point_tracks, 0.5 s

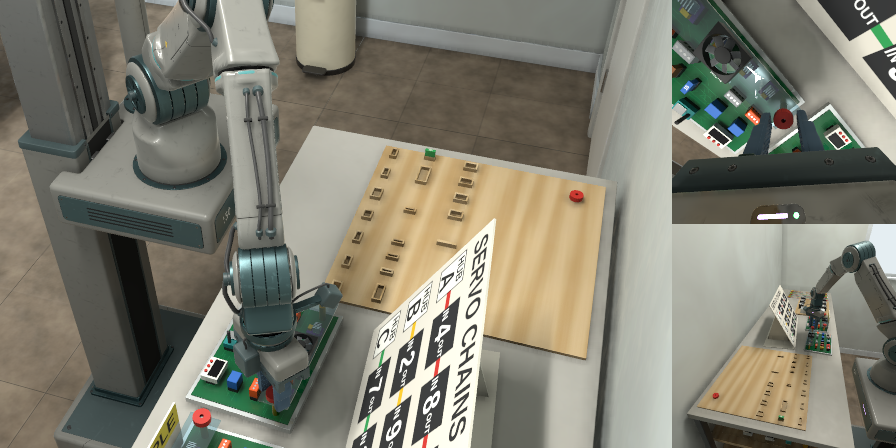R -83 225 1121, 0 74 67, 57 55 -61, 30. Base. Camera 1835, 0 -74 -67
0: (268.3, 332.1, 1.040)
1: (263.2, 377.9, 1.136)
2: (283.0, 403.1, 1.105)
base: (0.000, 0.000, 0.000)

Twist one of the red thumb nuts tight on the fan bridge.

0: (268.0, 331.4, 1.041)
1: (264.3, 389.2, 1.122)
2: (281.1, 390.3, 1.120)
